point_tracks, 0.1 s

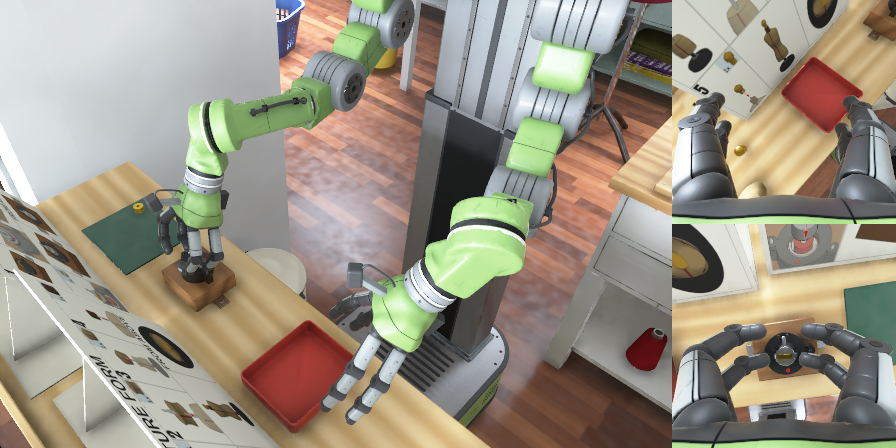R -263 63 957, -32 84 44, -63 -54 57, 33, tips 19 -24 131, 18 25 131, -18 24 131, -18 -24 131. L 11 174 715, -60 64 49, 5 -58 81, 126, tips 18 74 147, 18 -74 147, -18 -74 147, -18 74 147. Base. Camera 781, 1 -73 -68
0: (197.4, 200.2, 0.904)
1: (190.2, 268.7, 0.942)
2: (175.7, 251.1, 0.971)
3: (0.019, -0.024, 0.131)
4: (0.018, 0.025, 0.131)
5: (-0.018, 0.024, 0.131)
6: (-0.018, -0.024, 0.131)
10: (404.9, 305.7, 0.656)
11: (345.9, 317.4, 0.774)
12: (341.2, 406.0, 0.655)
13: (0.018, 0.074, 0.147)
14: (0.018, -0.074, 0.147)
15: (-0.018, -0.074, 0.147)
16: (-0.018, 0.074, 0.147)
base: (0.000, 0.000, 0.000)

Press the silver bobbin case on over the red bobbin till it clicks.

0: (198.0, 205.4, 0.912)
1: (190.9, 273.1, 0.950)
2: (176.5, 255.5, 0.980)
4: (0.018, 0.024, 0.131)
5: (-0.018, 0.024, 0.130)
10: (404.7, 305.6, 0.656)
11: (345.7, 317.4, 0.774)
12: (341.0, 405.9, 0.655)
